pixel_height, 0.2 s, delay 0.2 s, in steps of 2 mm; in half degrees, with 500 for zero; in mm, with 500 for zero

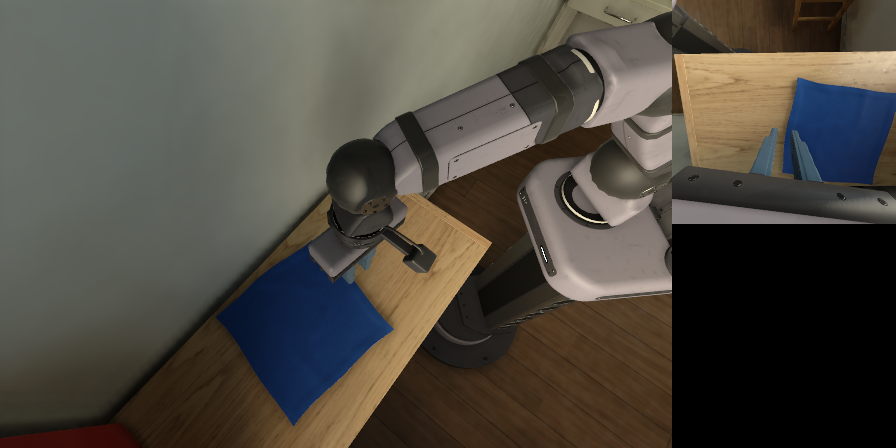R 21 562 187, 0 100 0, -75 0 -66, 24. Camera 1664, -2 90 43, 100 2 0

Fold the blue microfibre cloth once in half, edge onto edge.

R352276535500500500500
